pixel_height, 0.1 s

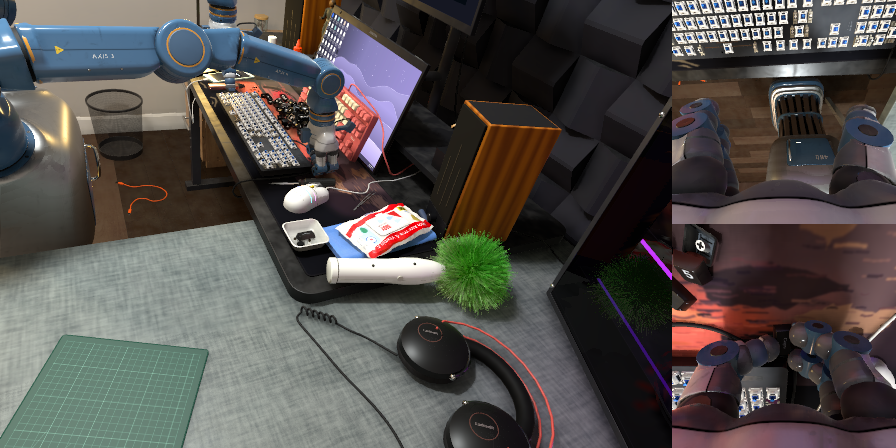R 50 566 978, 9 100 2, 41 -2 -91, 7, tips 0 -16 108, 15 14 110, -15 15 110. L -208 407 1077, 0 100 0, 43 0 -90, 115, tips 0 72 116, 15 -71 117, -15 -71 117. Camera 583, 10 60 79, 99 -16 0

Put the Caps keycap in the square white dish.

R319160027500500500493t500503499i500496498m500497498 L221070176
